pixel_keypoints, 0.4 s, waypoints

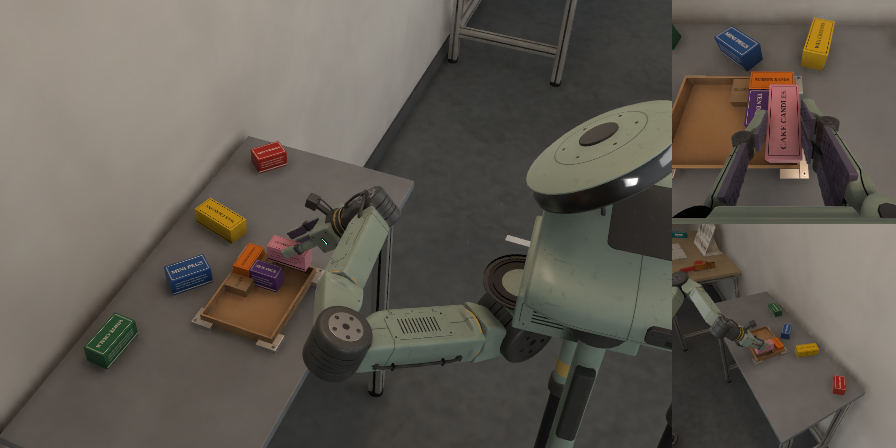R -87 43 1862, -68 29 68, 40 -63 67, 36. Camera 1404, 0 -73 -68

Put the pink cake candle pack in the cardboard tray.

R497516507453550508464528505
